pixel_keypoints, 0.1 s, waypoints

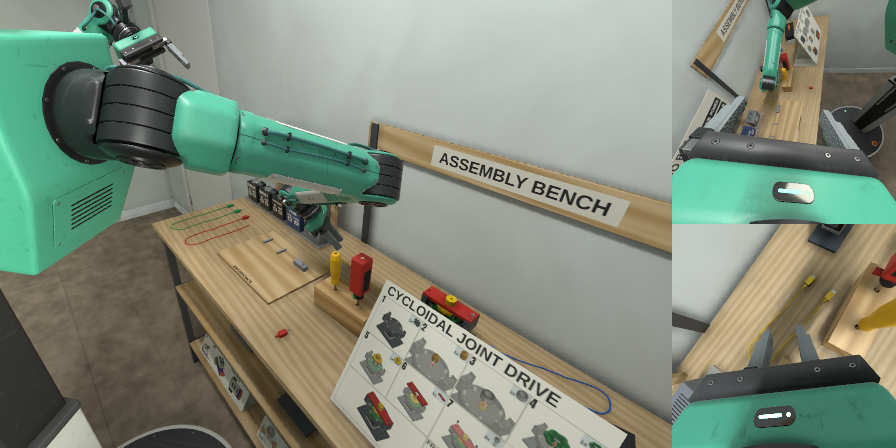R 7 56 1060, 61 72 33, -11 49 -86, 35. L -441 -391 885, 71 70 -2, -64 64 -42, 110. Base. Camera 721, 4 -87 -50

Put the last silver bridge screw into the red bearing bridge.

R455488527481521528478535529 L299227500309292500351258500 B500499500
